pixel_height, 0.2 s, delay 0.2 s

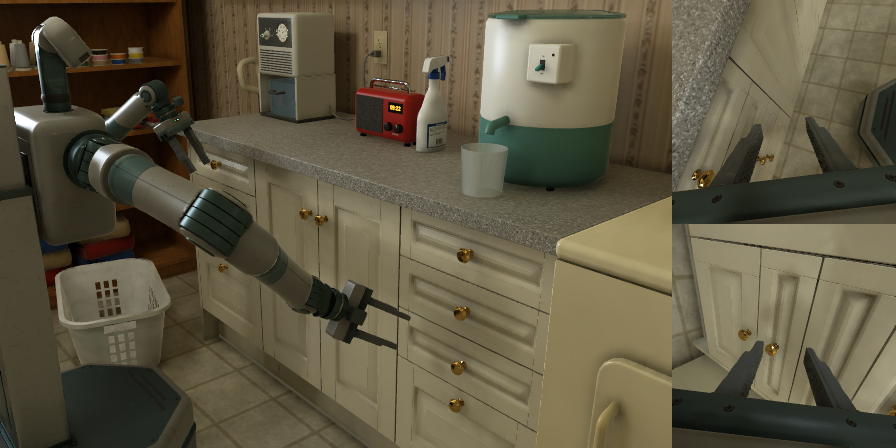R 137 722 1357, 80 51 32, 41 -85 33, 60. L -442 491 2042, 50 86 -9, -43 15 -89, 64. Camera 853, 0 32 95, 100 1 0

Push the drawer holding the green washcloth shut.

done
